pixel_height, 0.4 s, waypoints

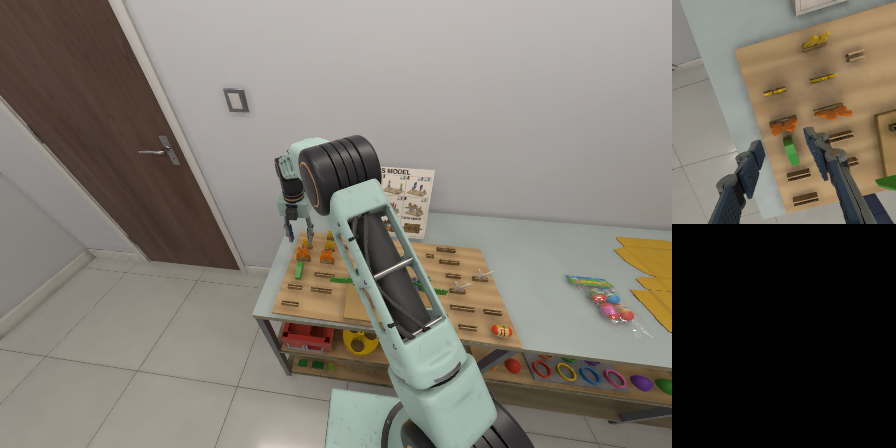R -129 589 562, 0 100 1, 99 0 -14, 57. Base. Camera 735, 0 68 73, 100 0 0

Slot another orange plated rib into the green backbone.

R301247089500499500500 B500500500
